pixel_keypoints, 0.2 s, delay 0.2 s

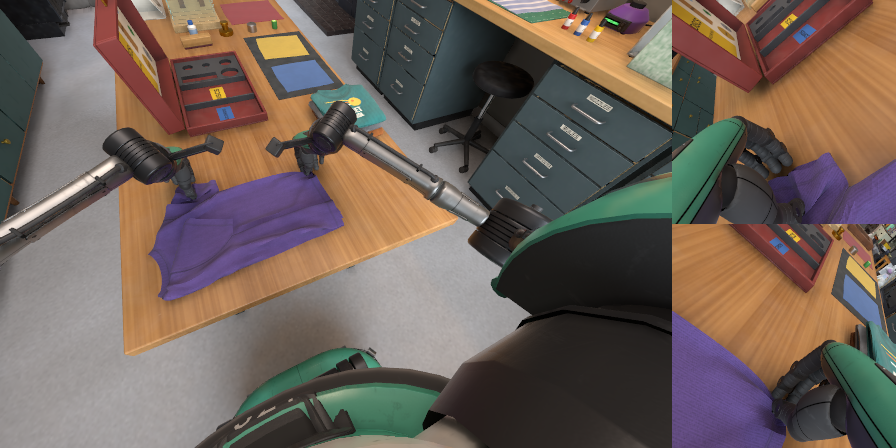R -73 -132 641, -6 54 84, -44 -77 47, 0, tips 16 46 122, 21 58 126, 4 54 124, -12 50 122, -28 52 109. L -332 -87 591, -8 51 86, 43 80 -43, 35, tips 15 -22 124, 21 -72 125, 4 -72 125, -13 -73 122, -28 -74 109. Base. Head -25 50. Camera 485, 6 -54 -84

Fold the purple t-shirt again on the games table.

R468359505471424504468416504t505533479i499474488m501491495r500500500l500501500 L330385507358456508354433503t501498500i500503500m500502500r500502500l500502500 B500500500
